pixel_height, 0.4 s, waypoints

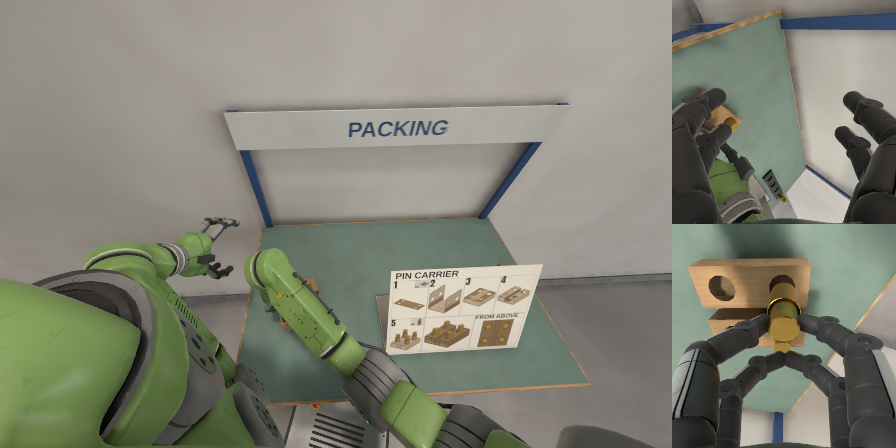R -157 702 283, -5 99 13, -92 1 -40, 18, tips 19 -17 146, 18 18 146, -18 6 142, -18 -5 142. L -283 504 346, 17 71 69, 17 -71 69, 103, tips 19 60 147, 18 -59 147, -18 -59 146, -18 59 146. Base. Head 14 50. Camera 835, 0 77 64, 100 0 0

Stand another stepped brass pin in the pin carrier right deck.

R284299127500500501485t500520491i502471486m500484492r500514492 L225244331500500500501t500500500i500500500m500500500r500500500 B500500500
